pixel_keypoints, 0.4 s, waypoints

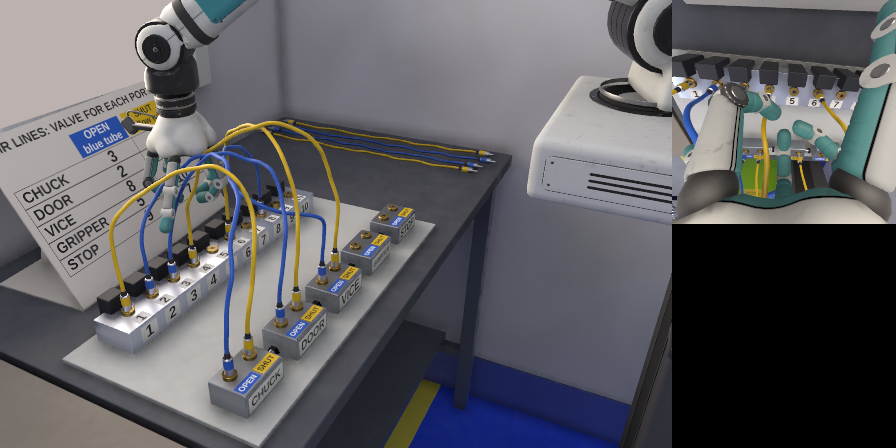R -236 -39 981, 3 87 48, 97 -14 19, 22, tips 0 -19 133, 112 -36 129, 11 15 132, -12 16 132, -117 -38 125. Base. Camera 1442, -1 -88 -47

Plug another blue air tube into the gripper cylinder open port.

R341214441348322475371314473t500500500i500500500m500500500r500500500l503501503 B500500500
